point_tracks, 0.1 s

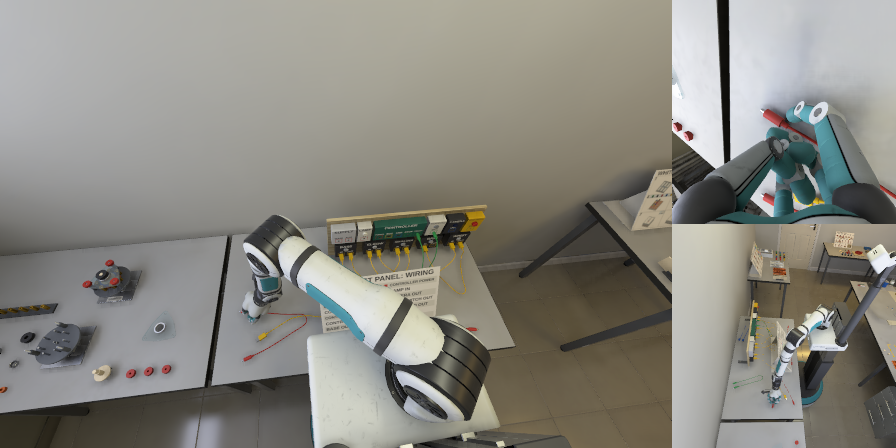R -344 346 1058, -50 52 69, 70 72 -3, 27, tips 0 33 86, 18 -6 147, -6 -11 125, -12 16 147, 18 6 101. Base. Camera 1874, 0 -60 -80
0: (257.6, 300.3, 0.975)
1: (244.5, 305.5, 1.059)
2: (252.7, 314.1, 1.057)
3: (0.000, 0.033, 0.086)
4: (0.018, -0.006, 0.147)
5: (-0.006, -0.011, 0.125)
6: (-0.012, 0.016, 0.147)
7: (0.018, 0.006, 0.101)
base: (0.000, 0.000, 0.000)

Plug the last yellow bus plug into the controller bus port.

0: (257.3, 299.8, 0.971)
1: (243.8, 304.6, 1.055)
2: (252.9, 314.3, 1.053)
3: (0.000, 0.028, 0.100)
4: (0.021, -0.003, 0.147)
5: (-0.015, -0.020, 0.106)
6: (-0.011, 0.017, 0.147)
7: (0.021, 0.007, 0.091)
